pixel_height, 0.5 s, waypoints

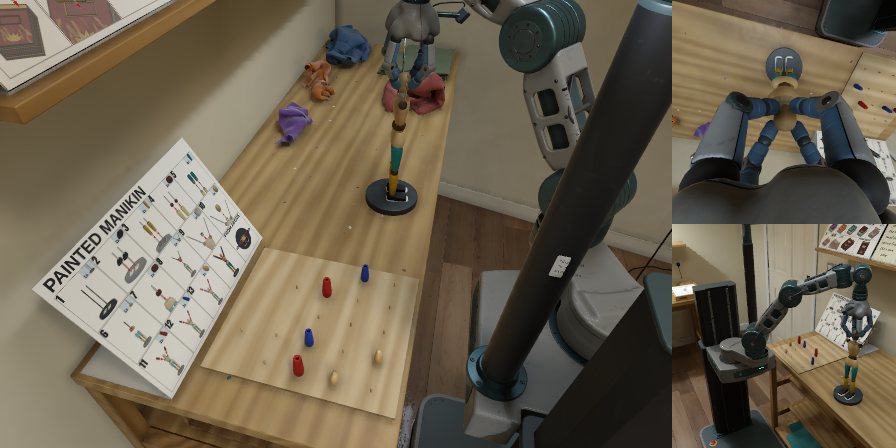R 151 417 914, -3 100 0, -75 -2 -66, 27, tips 0 -21 157, 23 0 158, 0 25 157, -23 0 157. Base. Camera 758, 0 68 73, 100 0 0

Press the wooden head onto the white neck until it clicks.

R404078339500500500485t500504498i494501498m500492497r507501497 B500500500
